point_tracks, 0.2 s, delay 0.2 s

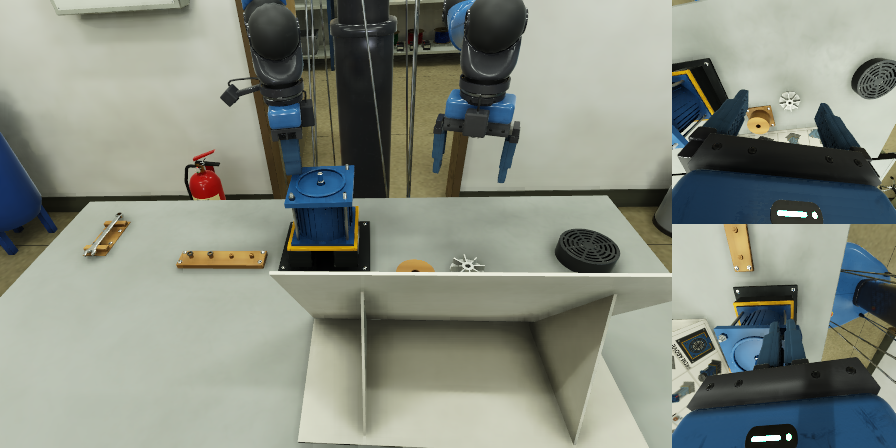R -77 -106 715, 6 78 63, -9 -62 78, 9. L 223 -94 661, 6 78 63, 92 20 -33, 94. Camera 525, -6 -78 -63
0: (282.9, 99.9, 0.640)
1: (292.4, 168.5, 0.704)
2: (292.4, 160.3, 0.727)
10: (480.6, 97.1, 0.586)
11: (504.5, 172.2, 0.642)
12: (434.1, 162.0, 0.680)

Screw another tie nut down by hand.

0: (283.2, 99.3, 0.643)
1: (289.6, 167.4, 0.708)
2: (295.5, 159.7, 0.728)
10: (480.5, 97.1, 0.586)
11: (504.5, 172.2, 0.642)
12: (434.0, 162.1, 0.680)
